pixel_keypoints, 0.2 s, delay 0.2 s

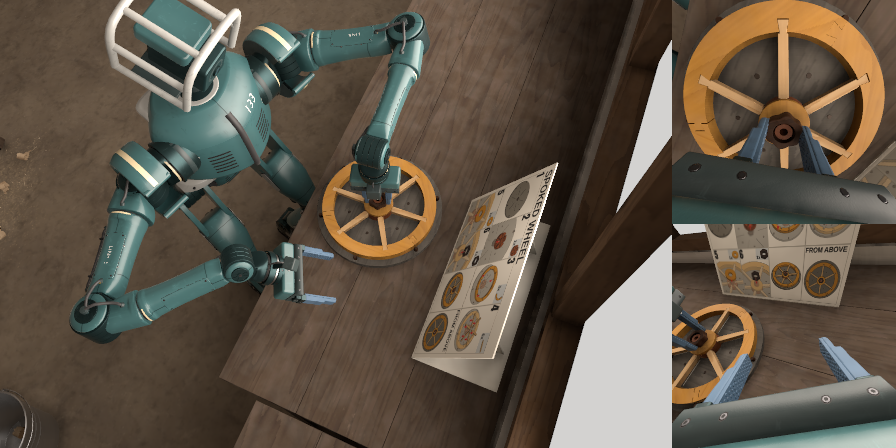R -17 117 1226, 85 19 49, 5 90 -44, 91. L 101 -63 1374, 12 42 90, 98 8 -17, 41. Base. Camera 2081, -12 -43 -90

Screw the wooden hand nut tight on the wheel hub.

R441567500 L539424501557462500525460502
